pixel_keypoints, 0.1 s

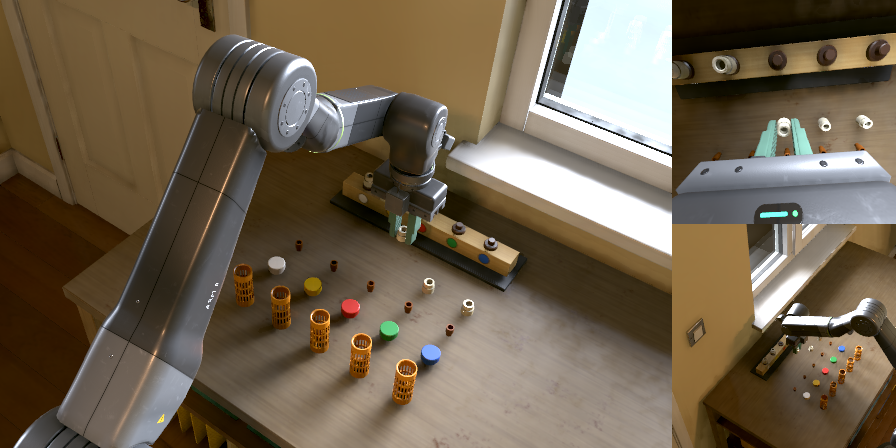R 112 14 1234, -3 71 70, 81 43 -40, 20. Base. Camera 940, 3 -71 -70

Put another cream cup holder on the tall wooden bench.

R564456503549528502566542504
